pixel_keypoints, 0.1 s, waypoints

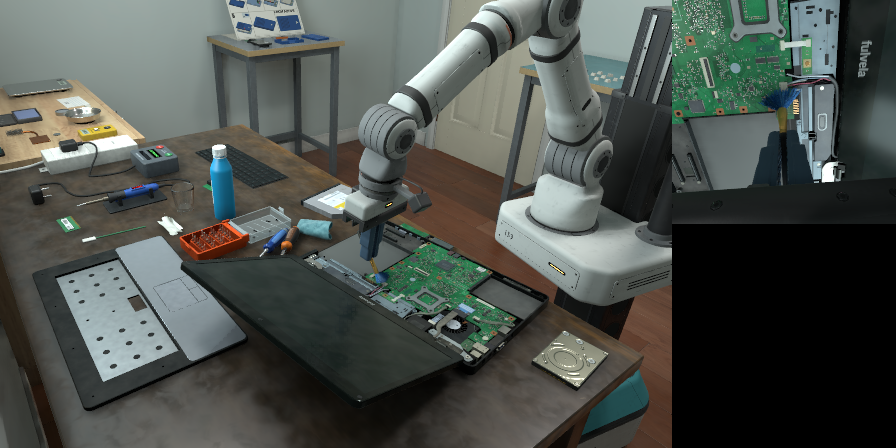R 58 47 904, -9 83 55, -70 33 -63, 6. Base. Camera 546, 2 -87 -49

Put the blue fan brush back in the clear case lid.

R531441518526527515518532519
